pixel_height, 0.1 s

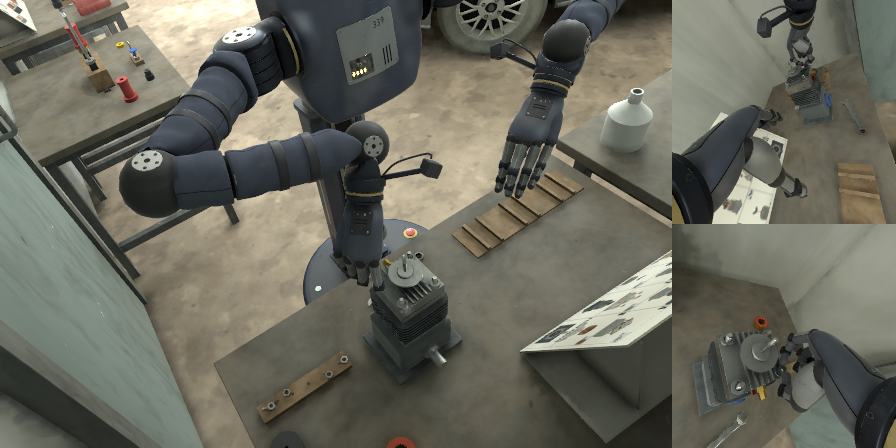R -44 687 493, 0 100 0, -23 0 -97, 0, tips 13 36 106, 24 58 108, 7 45 71, -10 41 63, -22 41 57. L 215 647 667, -14 98 -13, 50 18 85, 96, tips 15 14 122, 21 -109 123, 4 -109 124, -13 -109 121, -28 -107 100. Base. Camera 894, -12 74 66, 99 16 0

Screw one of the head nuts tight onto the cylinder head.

R375275207500500500499t506504497i496496497m500500500r500500500l500500500 L512169248t500500500i500500500r500500500l500500499 B500500500
